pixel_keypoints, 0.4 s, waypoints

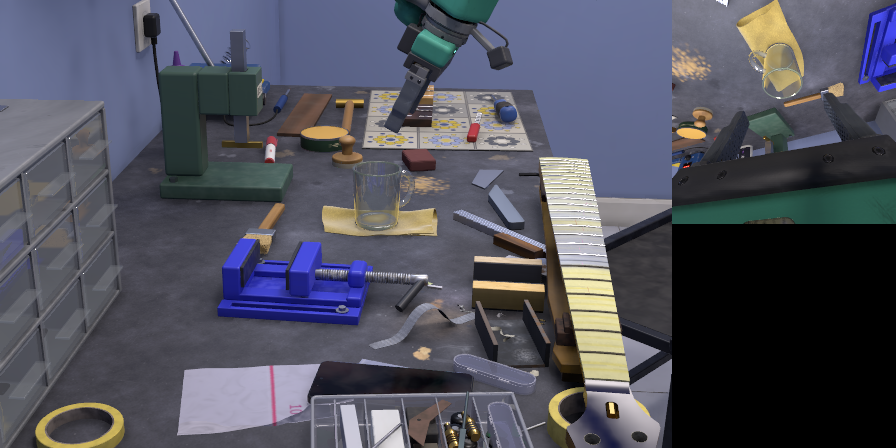R 91 -152 1365, -40 80 44, -28 35 -89, 90. Camera 527, -1 -93 -37

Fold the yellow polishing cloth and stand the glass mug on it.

done
